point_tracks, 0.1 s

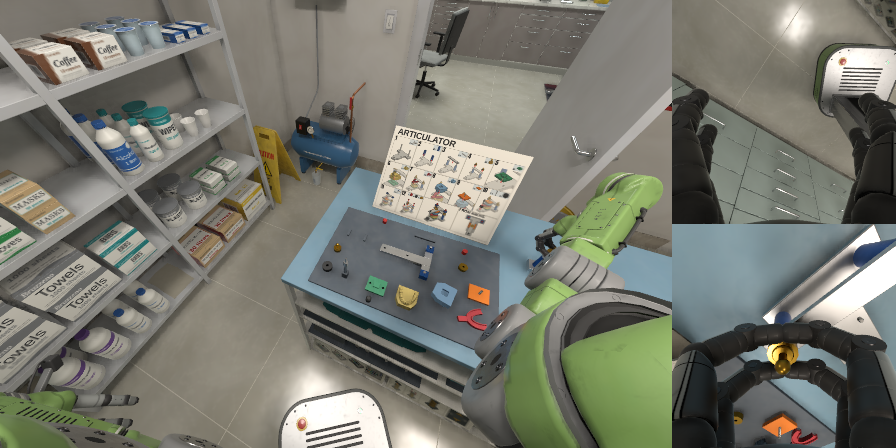R 632 93 726, 0 64 77, 45 69 -57, 0, tips 18 -5 128, 18 4 129, -18 5 129, -18 -5 129. L -485 382 478, 0 64 77, 98 -13 11, 126, tips 18 74 147, 18 -74 147, -18 -74 147, -18 74 147. Base. Head -10 50. Camera 698, 0 -64 -77
0: (579.6, 229.1, 0.633)
1: (545.3, 251.7, 0.731)
2: (551.7, 256.8, 0.720)
3: (0.018, -0.005, 0.128)
4: (0.018, 0.004, 0.129)
5: (-0.018, 0.005, 0.129)
6: (-0.018, -0.005, 0.129)
10: (26.2, 417.6, 0.385)
11: (126.4, 411.2, 0.486)
12: (44.1, 427.8, 0.470)
13: (0.018, 0.074, 0.147)
14: (0.018, -0.074, 0.147)
15: (-0.018, -0.074, 0.147)
16: (-0.018, 0.074, 0.147)
base: (0.000, 0.000, 0.000)
head: (-0.174, 0.877)

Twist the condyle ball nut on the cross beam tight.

0: (579.8, 229.4, 0.633)
1: (546.7, 251.7, 0.732)
2: (550.3, 257.4, 0.719)
3: (0.018, 0.009, 0.118)
4: (0.018, -0.019, 0.110)
5: (-0.018, -0.019, 0.109)
6: (-0.018, 0.020, 0.109)
10: (26.0, 417.7, 0.385)
11: (126.3, 411.3, 0.485)
12: (44.0, 427.9, 0.470)
